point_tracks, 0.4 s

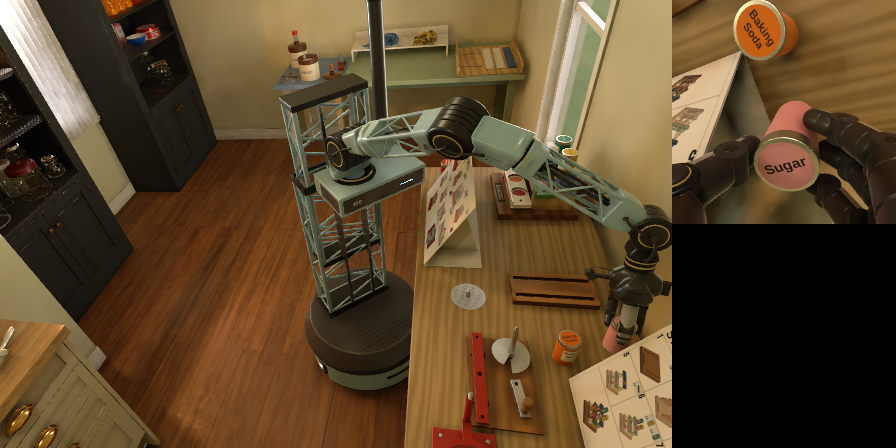R 705 257 1033, 9 90 43, 55 -41 73, 49, tips 0 -32 175, 30 25 178, 0 41 178, -30 21 177. Base. Camera 1084, -12 -76 -64
0: (632.6, 286.9, 0.981)
1: (621.3, 335.9, 1.008)
2: (622.7, 319.4, 1.058)
3: (0.000, -0.032, 0.175)
4: (0.030, 0.025, 0.178)
5: (0.000, 0.041, 0.178)
6: (-0.030, 0.021, 0.177)
base: (0.000, 0.000, 0.000)

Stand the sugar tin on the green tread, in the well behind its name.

0: (635.6, 280.1, 0.966)
1: (624.1, 328.1, 0.999)
2: (625.4, 315.0, 1.038)
3: (0.000, -0.010, 0.168)
4: (0.030, 0.011, 0.174)
5: (0.000, 0.022, 0.175)
6: (-0.030, 0.013, 0.175)
